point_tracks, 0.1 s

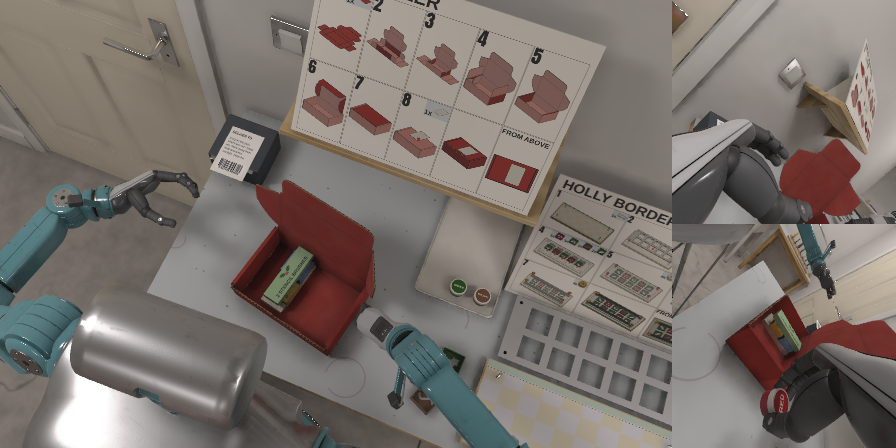R 89 197 1349, 21 13 97, -78 -58 24, 27, tips 15 24 124, 21 66 125, 4 65 124. L -297 -34 1359, 87 46 -18, -49 80 -34, 60, tips 15 -10 124, 21 -84 125, 4 -84 125. Base. Camera 2281, 0 -39 -92
0: (371.7, 327.5, 1.233)
1: (391.2, 334.2, 1.344)
2: (371.8, 319.1, 1.355)
3: (0.015, 0.024, 0.124)
4: (0.021, 0.066, 0.125)
5: (0.004, 0.065, 0.124)
10: (129.0, 177.3, 1.381)
11: (168.2, 221.7, 1.346)
12: (191.7, 188.7, 1.373)
13: (0.015, -0.010, 0.124)
14: (0.021, -0.084, 0.125)
15: (0.004, -0.084, 0.125)
base: (0.000, 0.000, 0.000)

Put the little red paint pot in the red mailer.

0: (344.7, 316.4, 1.240)
1: (362.3, 320.9, 1.354)
2: (348.7, 311.4, 1.361)
3: (0.016, 0.041, 0.120)
4: (0.021, 0.054, 0.122)
5: (0.004, 0.061, 0.123)
10: (128.9, 177.2, 1.381)
11: (168.0, 221.8, 1.346)
12: (191.7, 188.5, 1.373)
13: (0.015, -0.009, 0.124)
14: (0.021, -0.085, 0.125)
15: (0.004, -0.085, 0.125)
